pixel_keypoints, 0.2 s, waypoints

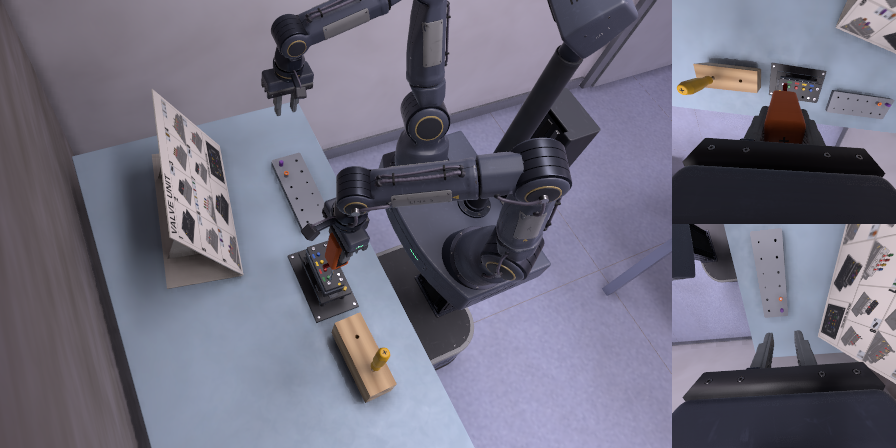R -122 -282 1360, -12 49 86, -91 30 -30, 29. L 7 50 1187, -12 49 86, -45 -80 39, 42. Base. Camera 1349, 12 -49 -86

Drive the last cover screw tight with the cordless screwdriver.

R451273500 L510494503497521501508551504 B500500500
